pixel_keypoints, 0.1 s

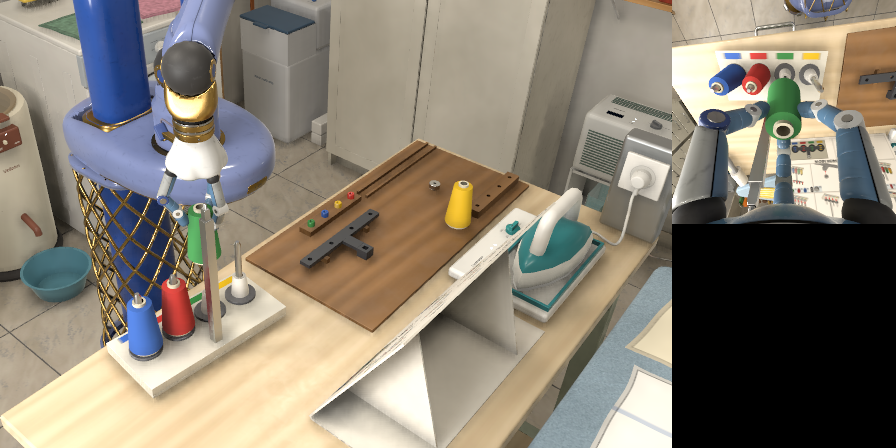R -213 -13 1154, -4 81 59, 97 -12 23, 35, tips 0 -27 146, 22 13 146, -21 12 146. Base. Camera 916, 4 -80 -59

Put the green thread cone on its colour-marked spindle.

R361395506353494507379489504t500510497i487494495m513491494 B500500500
